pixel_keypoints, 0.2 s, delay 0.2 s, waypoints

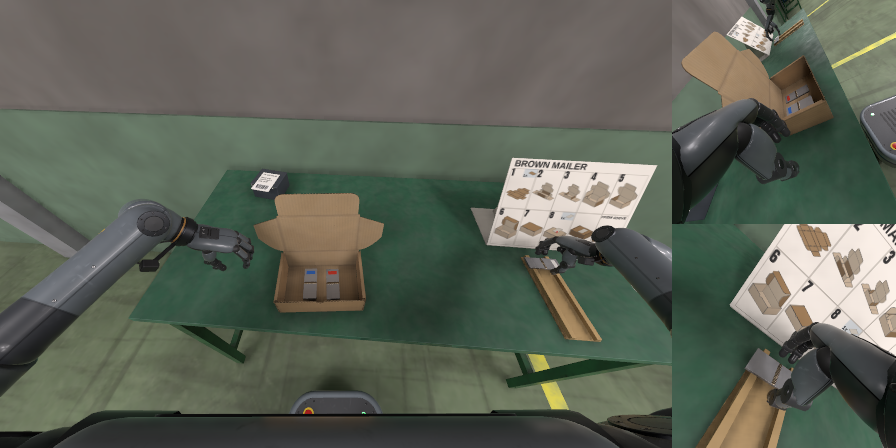R 680 118 717, 0 66 75, 7 -75 66, 54, tips 16 11 123, 27 82 124, 6 82 124, -13 41 67. L -270 106 593, 0 66 75, -96 21 -18, 40, tips 16 -18 124, 26 -75 125, 6 -75 124, -15 -75 121. Base. Head 0 49. Camera 660, 0 -66 -75

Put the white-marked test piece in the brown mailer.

R739520501714567506704541497t500500500i500500500m500500500r500500500 L380516501384562500410553502t500500500i500500499m500499501r500501500 B500500500 E499500
